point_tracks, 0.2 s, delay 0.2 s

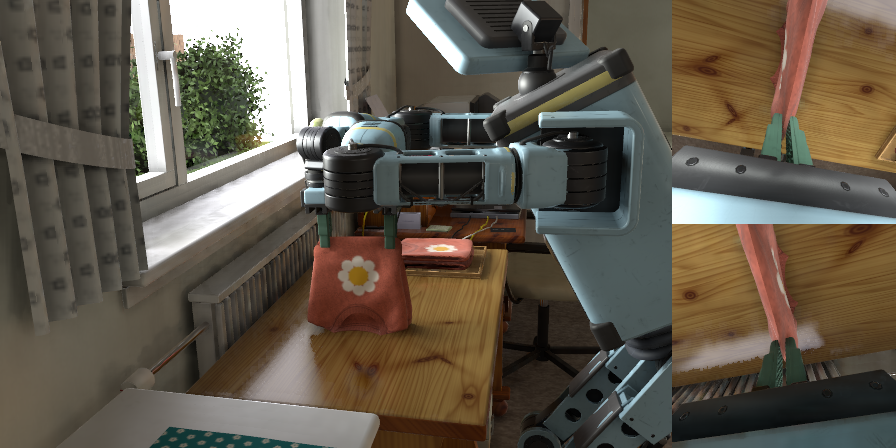R -21 36 1439, 7 97 24, -26 25 -93, 7. L 114 37 1404, 3 97 26, 28 -25 93, 7. Base. Camera 586, -5 -97 -25
0: (321.2, 184.5, 1.409)
1: (326.9, 238.1, 1.451)
2: (323.5, 241.6, 1.426)
10: (389.5, 184.2, 1.373)
11: (391.2, 239.0, 1.417)
12: (388.5, 242.7, 1.391)
base: (0.000, 0.000, 0.000)

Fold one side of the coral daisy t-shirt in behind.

0: (323.1, 190.5, 1.400)
1: (328.7, 244.4, 1.441)
2: (325.5, 247.7, 1.418)
10: (391.6, 190.3, 1.363)
11: (393.6, 245.4, 1.406)
12: (391.1, 249.1, 1.382)
